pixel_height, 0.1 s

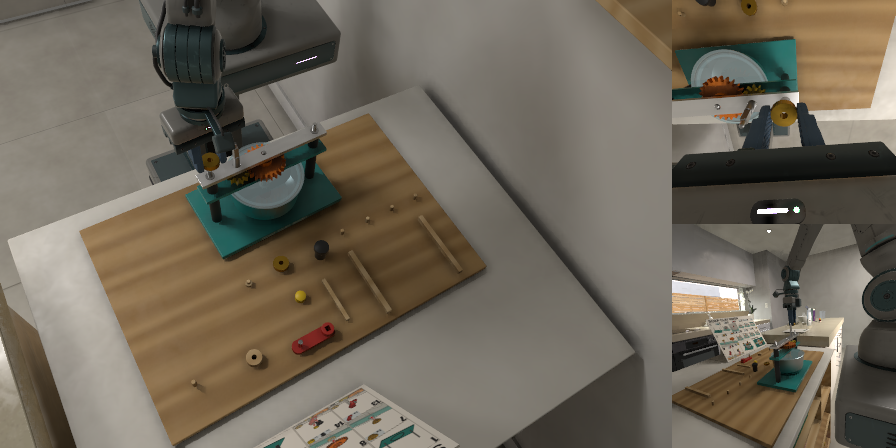R -127 725 519, 0 100 0, -84 0 -55, 29. Base. Camera 954, 9 87 49, 99 -11 0

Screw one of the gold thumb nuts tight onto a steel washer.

R207160215500500500472 B500500500
